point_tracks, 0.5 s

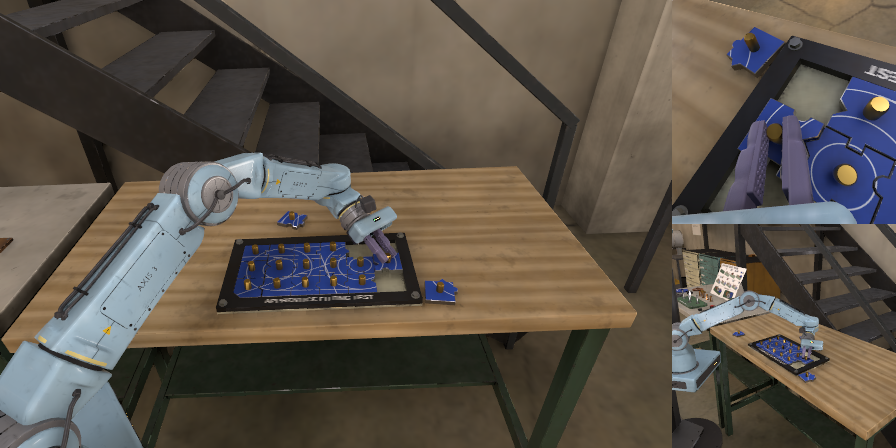R 98 65 895, 56 78 -28, -77 38 -51, 13. Base. Camera 594, -3 -83 -56
0: (349.5, 209.5, 0.929)
1: (388.8, 251.3, 0.903)
2: (377.3, 257.9, 0.887)
base: (0.000, 0.000, 0.000)

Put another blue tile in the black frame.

0: (349.9, 211.7, 0.930)
1: (387.5, 254.3, 0.902)
2: (380.5, 258.5, 0.891)
